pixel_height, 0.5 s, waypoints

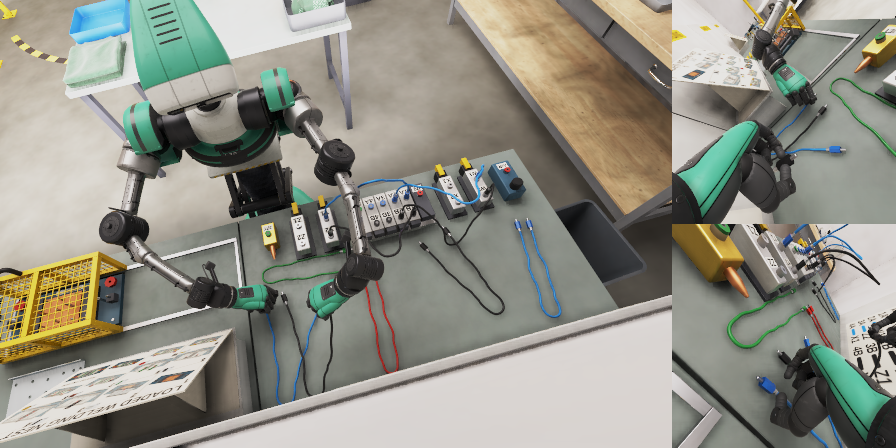R -310 969 221, 10 97 -24, 93 0 38, 11, tips 17 28 107, 18 66 108, 7 43 74, -10 40 66, -22 39 60. L -98 841 191, 3 99 -13, 98 0 21, 3, tips 18 -34 106, 18 -58 108, 7 -45 63, -10 -43 56, -22 -42 51. Base. Camera 992, -8 89 45, 100 9 0

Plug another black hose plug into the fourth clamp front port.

R282299019544510515501t500499500i500500500m500500500r500500500l500500500 L328304150500500500497t500494497i501507495m500500501r500500500l500500500 B500500500
